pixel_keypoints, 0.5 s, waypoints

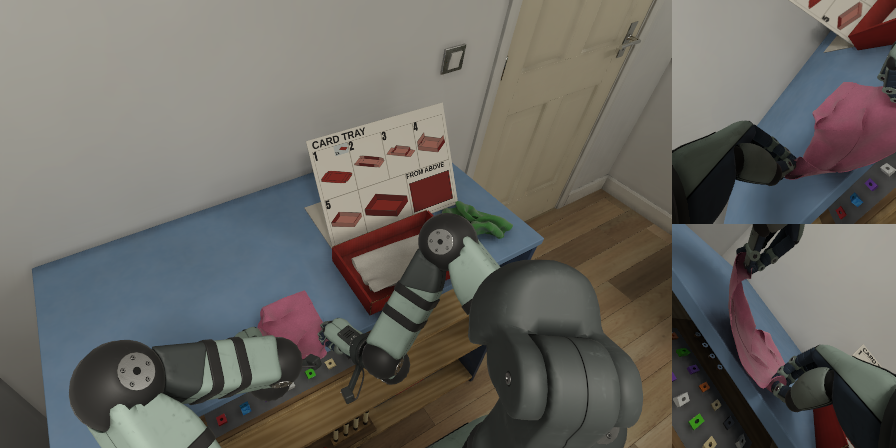R -17 261 976, -27 43 86, -61 -77 19, 0, tips 13 39 101, 18 47 104, 4 50 104, -11 46 102. L -158 260 886, -11 56 82, 48 75 -45, 0, tips 11 -39 102, 15 -43 105, 3 -46 104, -11 -40 102. Base. Camera 911, 0 -71 -71

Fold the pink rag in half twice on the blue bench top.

R505629450496663452490651455t502507497i499493497m500499499r500501500 L409653459414696461409684461t504488494i501512495m501503498r500500500 B500500500
